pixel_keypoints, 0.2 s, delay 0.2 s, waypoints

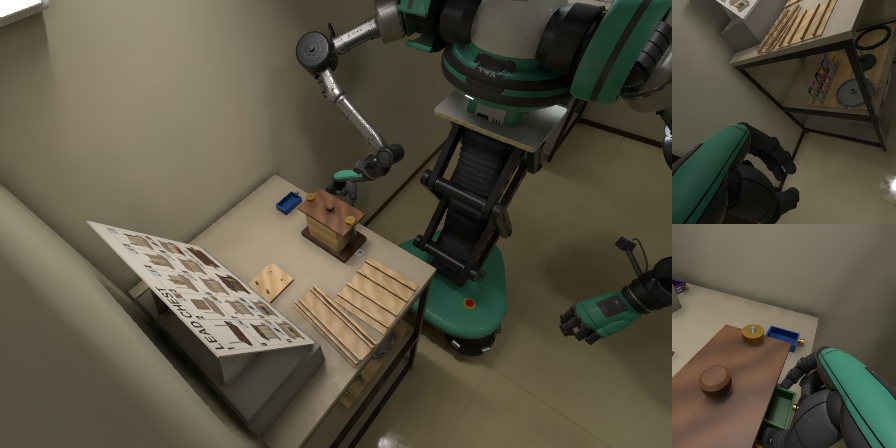R 6 -55 1071, -23 85 48, -75 -47 47, 31, tips 15 15 125, 15 77 125, 6 44 66, -10 42 58, -22 41 53. L 533 228 819, 9 63 77, 98 -20 5, 13, tips 15 -33 124, 24 -61 125, 7 -61 125, -10 -40 66, -21 -39 60. Base. Camera 1672, -9 -62 -78

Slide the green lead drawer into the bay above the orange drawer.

R516406505514469502499456506t500501500i500500500m500500506r501499503l501498504 L761614500745649500728654500t500500500i501499500m500500500r500500500l500500500 B500500501
